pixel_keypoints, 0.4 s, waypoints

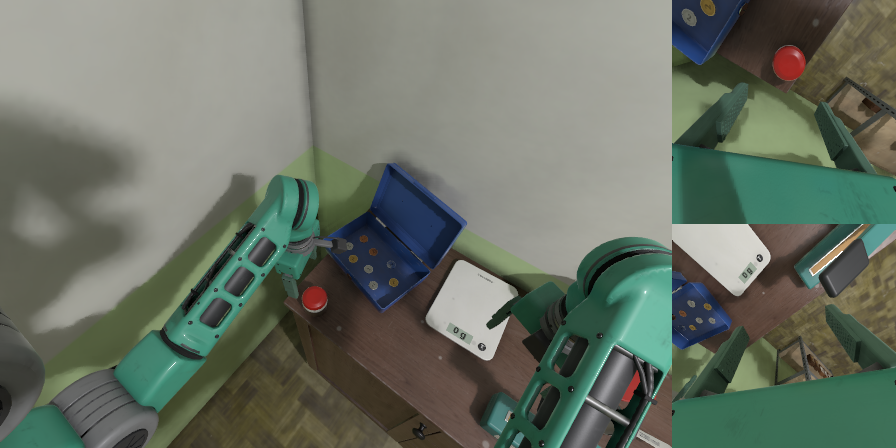R 287 202 506, 0 58 81, 46 72 -52, 104. L -74 108 721, 0 58 81, -35 76 -55, 90. Base. Camera 809, 0 -58 -81

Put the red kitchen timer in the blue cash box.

R728656500 L471555550455616557492572531 B500500500
